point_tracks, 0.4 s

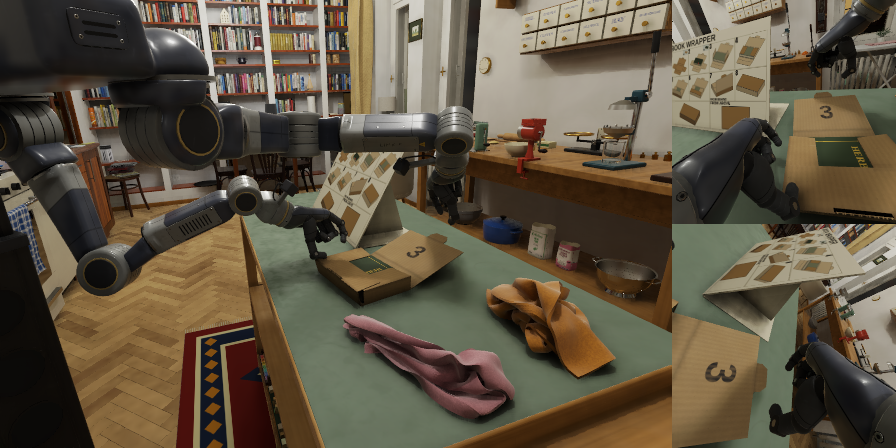R 250 -15 842, 30 89 35, -8 -34 94, 35, tips 15 12 116, 15 82 117, 6 44 73, -10 40 65, -21 39 59. L -1 57 849, 54 84 11, -58 46 -67, 40, tips 15 -8 111, 15 -82 115, 7 -44 74, -10 -40 66, -21 -39 59. Base. Camera 368, -4 -95 -32
0: (434.0, 166.6, 0.800)
1: (449.5, 220.4, 0.816)
2: (440.7, 212.4, 0.868)
3: (0.015, 0.012, 0.116)
4: (0.015, 0.082, 0.117)
5: (0.006, 0.044, 0.073)
6: (-0.010, 0.040, 0.065)
7: (-0.021, 0.039, 0.059)
10: (305.9, 203.9, 0.835)
11: (326.7, 254.9, 0.829)
12: (341.9, 241.6, 0.869)
13: (0.015, -0.008, 0.111)
14: (0.015, -0.082, 0.115)
15: (0.007, -0.044, 0.074)
16: (-0.010, -0.040, 0.066)
17: (-0.021, -0.039, 0.059)
base: (0.000, 0.000, 0.000)

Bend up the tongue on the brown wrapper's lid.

0: (447.3, 177.4, 0.823)
1: (451.5, 232.4, 0.829)
2: (447.7, 226.3, 0.877)
3: (0.015, 0.015, 0.115)
4: (0.016, 0.079, 0.116)
6: (-0.010, 0.040, 0.066)
7: (-0.021, 0.039, 0.058)
10: (305.6, 207.7, 0.836)
11: (325.2, 259.6, 0.829)
12: (342.2, 244.6, 0.873)
13: (0.011, -0.002, 0.112)
15: (0.006, -0.044, 0.074)
16: (-0.010, -0.040, 0.067)
